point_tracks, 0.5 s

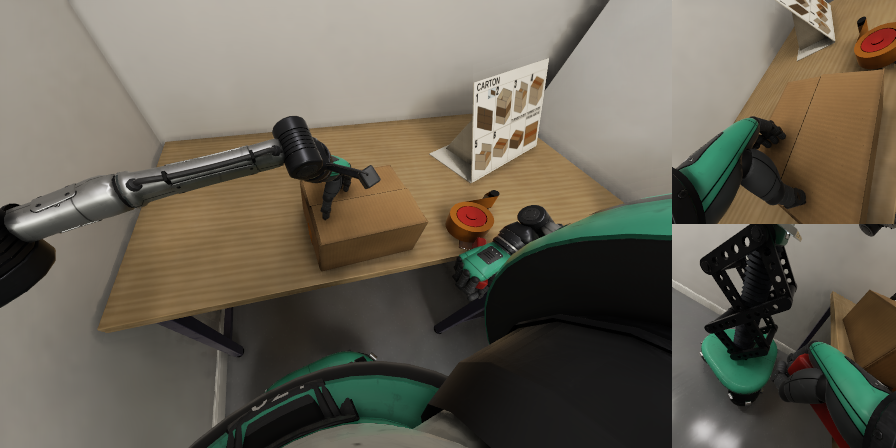R 330 174 573, -7 79 61, -94 15 -30, 0, tips 34 64 102, 20 40 79, 5 38 76, -10 36 72, -23 37 55. L -1 -57 521, -3 60 80, -42 72 -55, 82, tips 15 2 124, 21 -94 125, 4 -95 125, -12 -94 122, -28 -96 107. Base. Camera 1324, 3 -60 -80
0: (489.3, 259.1, 0.500)
1: (469.5, 291.3, 0.576)
2: (463.4, 293.2, 0.570)
3: (0.034, 0.064, 0.102)
4: (0.020, 0.040, 0.079)
5: (0.005, 0.038, 0.076)
6: (-0.010, 0.036, 0.072)
7: (-0.023, 0.037, 0.055)
10: (336.5, 154.2, 0.424)
11: (324.5, 213.8, 0.493)
12: (343.4, 184.3, 0.549)
13: (0.015, 0.002, 0.124)
14: (0.021, -0.094, 0.125)
15: (0.004, -0.095, 0.125)
16: (-0.012, -0.094, 0.122)
17: (-0.028, -0.096, 0.107)
base: (0.000, 0.000, 0.000)

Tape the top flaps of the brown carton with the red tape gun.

0: (509.5, 227.6, 0.448)
1: (480.3, 265.1, 0.529)
2: (473.5, 266.3, 0.524)
3: (0.032, 0.063, 0.102)
4: (0.020, 0.044, 0.057)
5: (0.006, 0.041, 0.058)
6: (-0.010, 0.042, 0.051)
7: (-0.022, 0.037, 0.054)
10: (335.8, 161.4, 0.436)
11: (322.5, 214.2, 0.510)
12: (343.8, 194.2, 0.551)
13: (0.015, -0.004, 0.125)
14: (0.021, -0.091, 0.126)
15: (0.004, -0.092, 0.125)
